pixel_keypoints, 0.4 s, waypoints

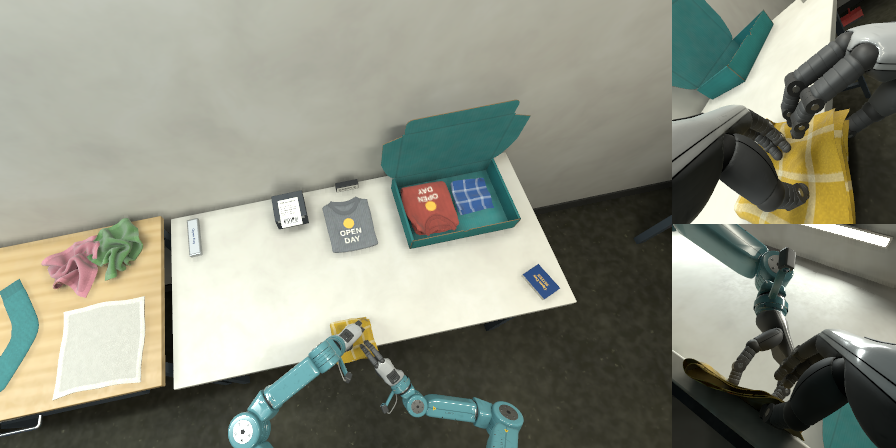R 97 406 1258, -58 -52 62, -25 -62 -75, 32, tips 16 21 125, 21 68 125, 4 69 126. L 54 385 1285, 5 42 91, -62 72 -30, 44, tips 15 -17 124, 20 -76 125, 4 -76 125. Base. Camera 1344, -5 -42 -90

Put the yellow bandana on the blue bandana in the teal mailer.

R553727503530688498528682508t500512498i499490499m500491498 L514662501508685500522658502t500500500i501500500m500500500 B500500500
